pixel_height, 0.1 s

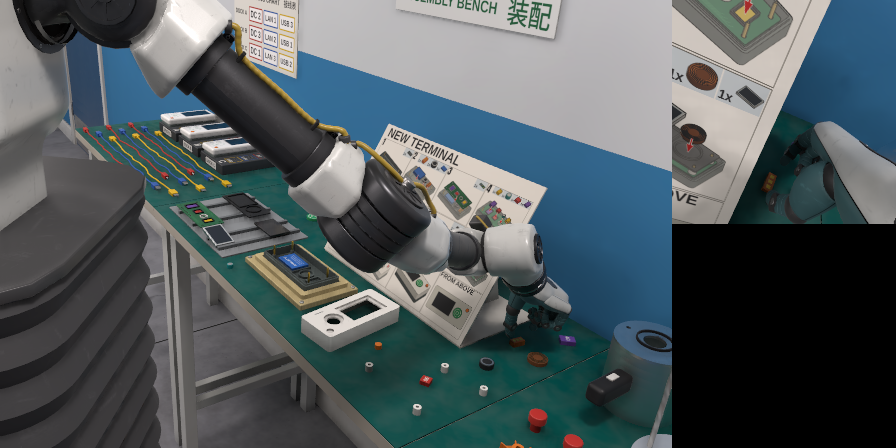R 347 590 931, -9 98 19, 90 0 43, 20, tips 15 22 125, 15 71 126, 6 43 74, -10 40 66, -21 39 59. Base. Camera 625, 2 41 91, 100 -5 0

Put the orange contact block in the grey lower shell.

R521326034500500499501t500499500i500500500m500500500r500500500l500500500 B500500500
